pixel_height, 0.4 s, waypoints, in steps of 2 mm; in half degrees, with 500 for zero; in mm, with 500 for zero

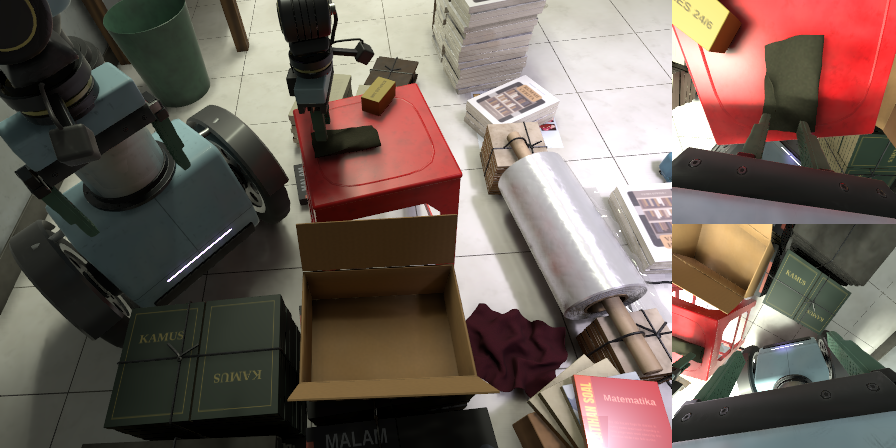R -259 326 288, 0 100 0, -69 0 -72, 110. L -81 518 580, 0 100 -3, -10 -3 -99, 36. Camera 979, -9 82 57, 99 11 0

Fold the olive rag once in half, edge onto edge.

R134189326 L319132220500470500500
